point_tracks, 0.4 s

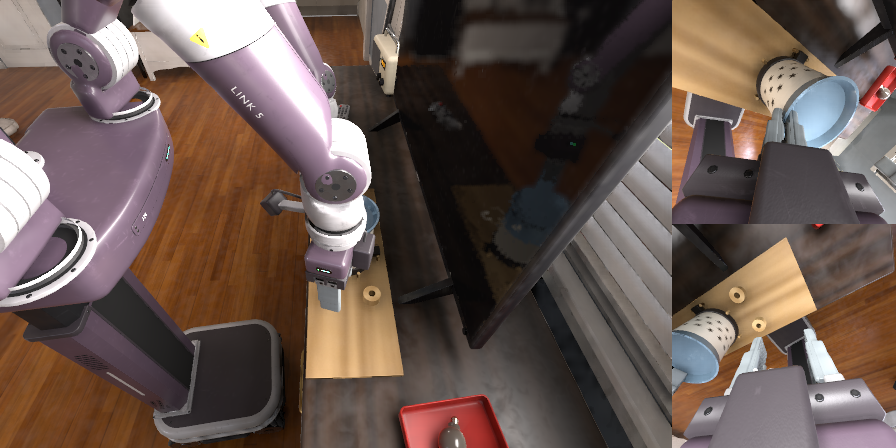R 1 90 477, 1 67 75, -28 72 -64, 51. L 0 -59 691, 18 89 42, 37 34 -87, 7. Base. Camera 1540, -1 -67 -74
0: (335.0, 231.2, 0.388)
1: (342.4, 264.6, 0.500)
2: (328.7, 305.2, 0.455)
10: (324.2, 139.2, 0.640)
11: (337.4, 197.1, 0.679)
12: (332.7, 193.8, 0.702)
base: (0.000, 0.000, 0.000)

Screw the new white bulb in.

0: (335.0, 231.1, 0.388)
1: (342.4, 264.5, 0.500)
2: (328.7, 305.1, 0.455)
10: (324.3, 139.2, 0.640)
11: (339.8, 198.8, 0.668)
12: (330.8, 192.5, 0.712)
